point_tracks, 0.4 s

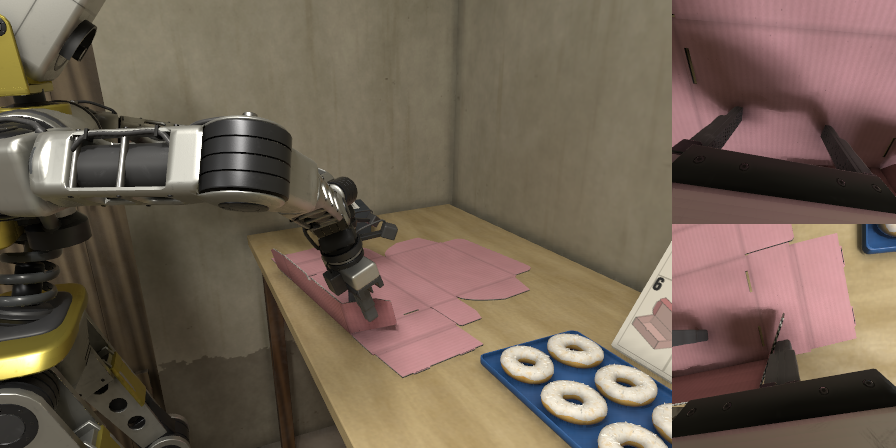R 59 156 835, 35 82 45, 47 26 -84, 0. L 17 134 1044, 5 95 32, 32 29 -90, 110. Base. Camera 477, -5 -95 -32
0: (345.4, 257.9, 0.781)
1: (365.7, 309.1, 0.843)
2: (371.7, 313.9, 0.827)
10: (340.2, 232.7, 1.005)
11: (353.3, 296.3, 0.985)
12: (333.5, 272.5, 1.103)
base: (0.000, 0.000, 0.000)

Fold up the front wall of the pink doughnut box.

0: (337.6, 240.8, 0.824)
1: (357.4, 290.7, 0.887)
2: (362.9, 294.8, 0.870)
10: (340.3, 234.3, 1.007)
11: (353.3, 297.9, 0.987)
12: (333.5, 273.9, 1.104)
